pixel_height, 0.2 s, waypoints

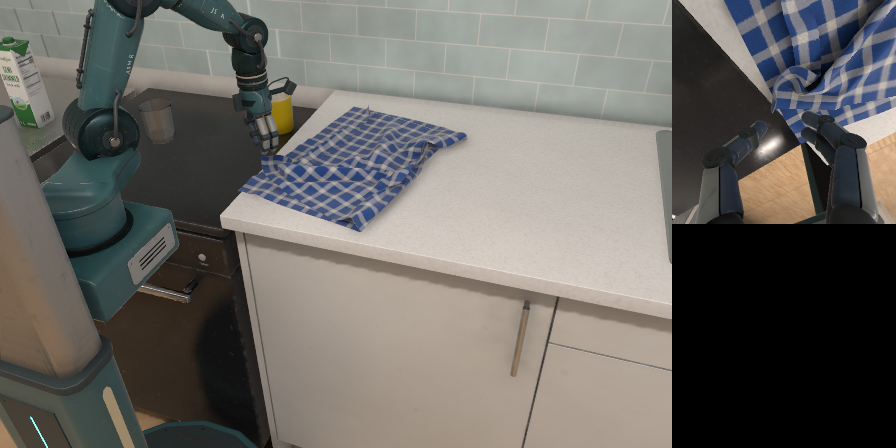R -176 570 1086, 2 100 -1, 56 -2 -83, 34, tips 0 -25 122, 10 24 123, -10 24 123. Camera 699, -2 58 81, 100 4 0

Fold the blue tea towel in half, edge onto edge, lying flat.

R264146118499514500491t500505500i500496500m500496500
